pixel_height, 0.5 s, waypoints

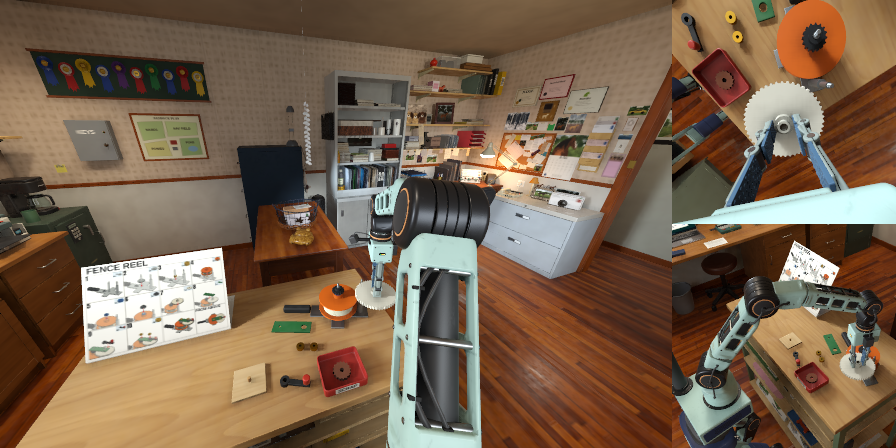R 133 480 602, 0 100 0, 2 0 100, 31. Camera 683, 0 39 92, 100 0 0

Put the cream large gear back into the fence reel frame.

R362269206500500500488
